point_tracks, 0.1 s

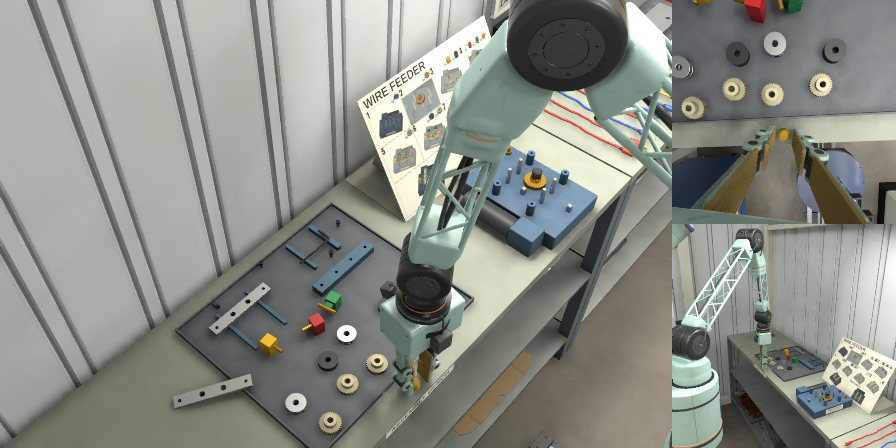R 148 283 1445, 3 65 76, 80 -46 37, 34. Base. Camera 2099, -3 -65 -76
0: (418.1, 340.5, 1.354)
1: (403.6, 383.0, 1.435)
2: (425.7, 367.5, 1.455)
base: (0.000, 0.000, 0.000)

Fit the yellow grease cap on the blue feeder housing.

0: (418.2, 342.1, 1.358)
1: (403.5, 384.3, 1.439)
2: (425.5, 368.9, 1.459)
